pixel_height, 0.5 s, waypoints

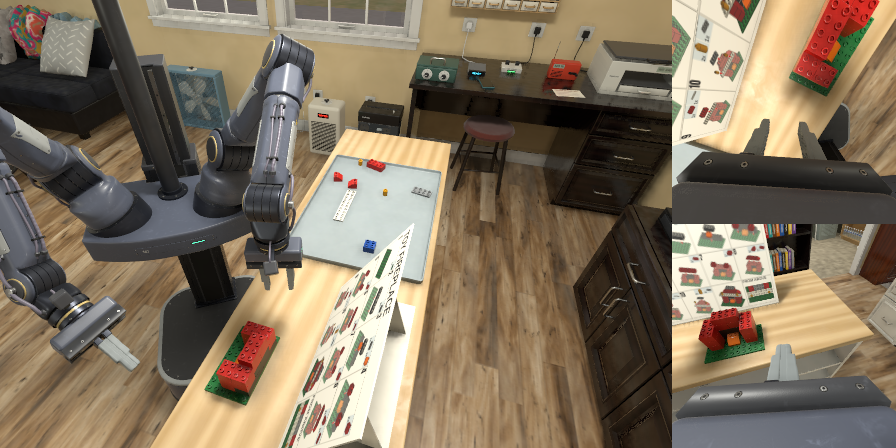R -371 637 340, 74 53 -41, -49 0 -87, 0. L -124 641 529, 0 100 0, -100 0 -3, 41. Base. Camera 765, 0 66 75, 100 0 0

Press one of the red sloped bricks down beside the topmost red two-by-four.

R130362127500500500501 L311227119500440501500 B500500500
